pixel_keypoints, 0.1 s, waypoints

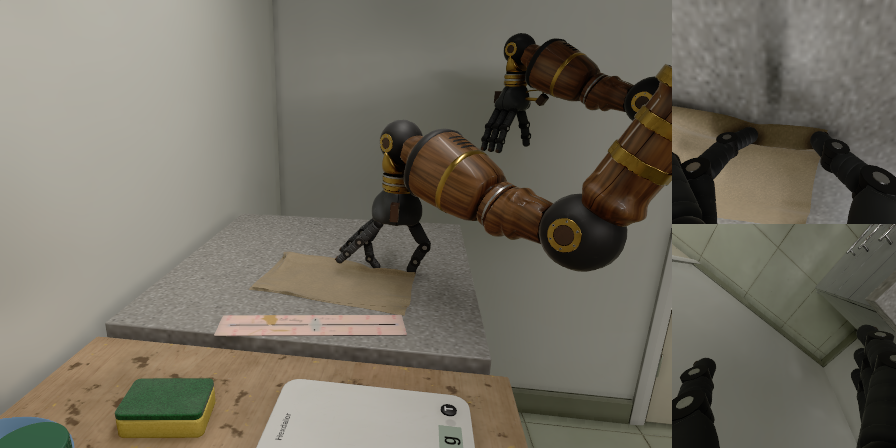R 460 -214 1260, 0 95 31, -82 18 -55, 126, tips 0 -75 145, 23 74 147, 0 74 147, -23 74 147. L 110 77 910, -2 95 31, 97 9 -21, 49, tips 0 34 145, 23 -103 129, 0 -33 147, -23 -101 131. Camera 373, 0 -95 -31

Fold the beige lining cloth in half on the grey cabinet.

R676308500 L560463519576555517538549519t500500500i500500500m500499500r500498498
